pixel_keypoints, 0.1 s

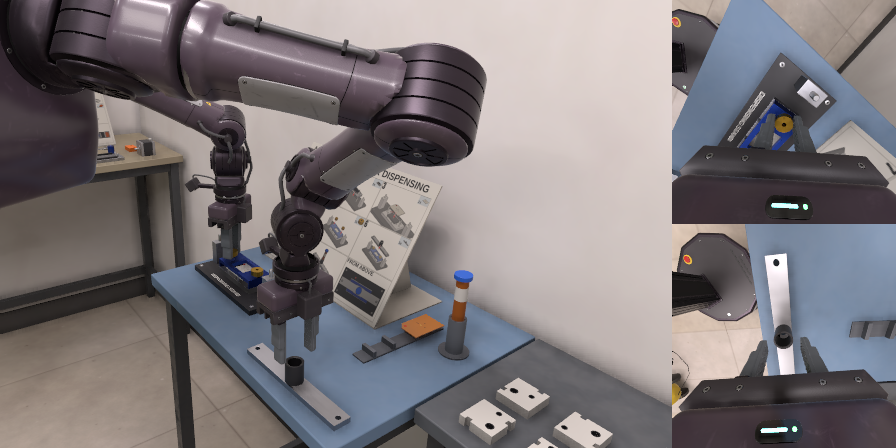R -64 195 856, -4 93 37, 77 -21 60, 46. L -233 59 1217, -4 93 37, 33 -33 88, 25. Base. Camera 565, 4 -93 -36

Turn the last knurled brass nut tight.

R459582500 L394462500406532500385544500 B500500500
